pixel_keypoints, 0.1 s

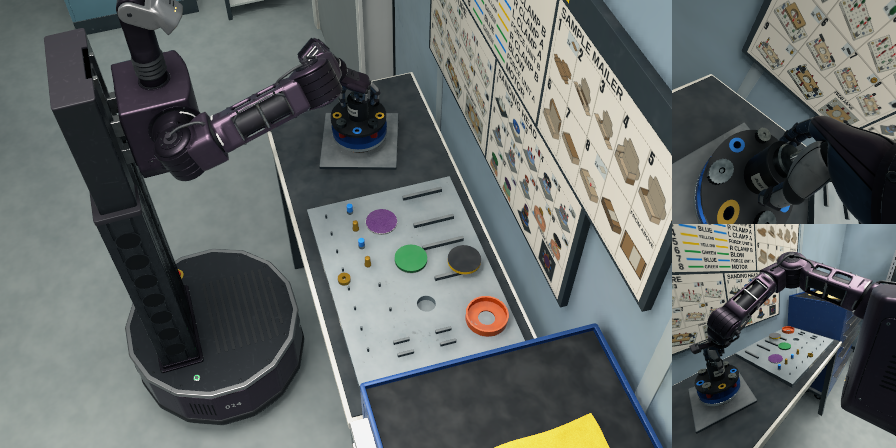R 56 -310 2067, 7 62 78, 99 -14 3, 60, tips 13 3 105, 20 76 106, 5 76 106, -8 34 55, -18 32 50. Base. Camera 1577, -7 -62 -78

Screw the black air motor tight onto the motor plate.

R519260500508324495533306504t500500500i500501500m500500500r500500500l500500500
